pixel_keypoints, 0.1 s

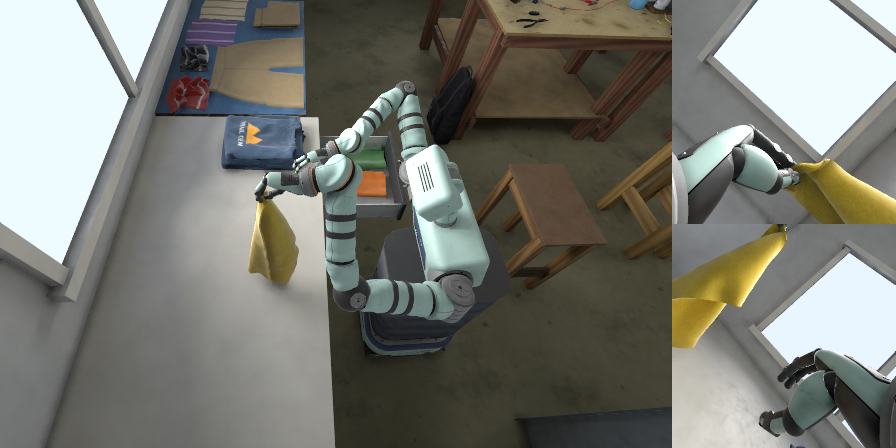R -116 -183 1194, -59 58 56, -73 -10 -67, 42, tips 13 12 104, 18 66 105, 4 67 105. L -174 -65 799, -62 45 64, 78 28 56, 0, tips 14 -32 105, 18 -43 106, 3 -40 106. Base. Camera 1932, 6 -53 -85

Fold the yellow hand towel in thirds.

R486386500474424503458419497t500500500i500500500m500500500 L453416500t504464479i497527485m501513492
